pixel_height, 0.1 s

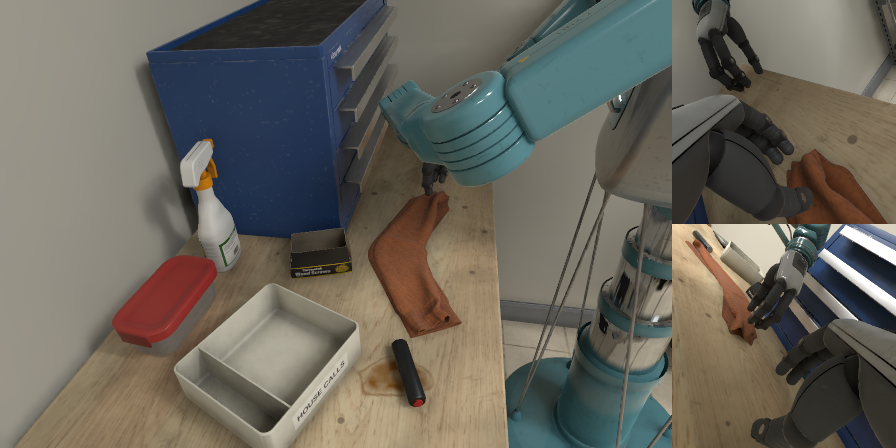R 275 450 943, -33 92 -21, -78 -39 -49, 51, tips 15 14 124, 21 79 125, 4 79 125. L 158 463 780, 0 100 0, -54 0 -84, 38, tips 15 -21 124, 21 -74 125, 4 -74 125. Base. Camera 512, -5 57 82, 100 9 0

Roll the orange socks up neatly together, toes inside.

R471138062t500499500i500500501m500500500 L434186038501500501496t500495499i500503500m500501500 B500500500
